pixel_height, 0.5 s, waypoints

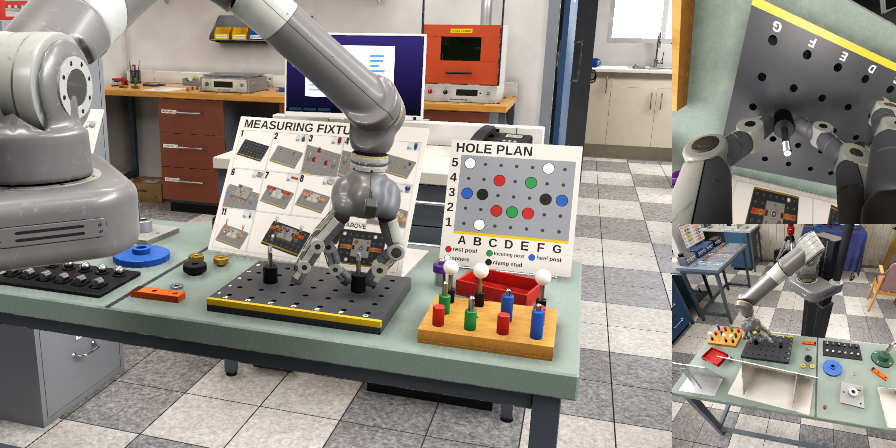R 42 404 1175, -7 100 0, -100 -7 1, 19, tips 0 -22 176, 30 100 175, 0 20 177, -30 99 175. Base. Camera 440, 0 26 97, 100 -1 0

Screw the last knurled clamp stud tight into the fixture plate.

R357272036500437500506t500496500i500500500m500503500r500500500 B500500500
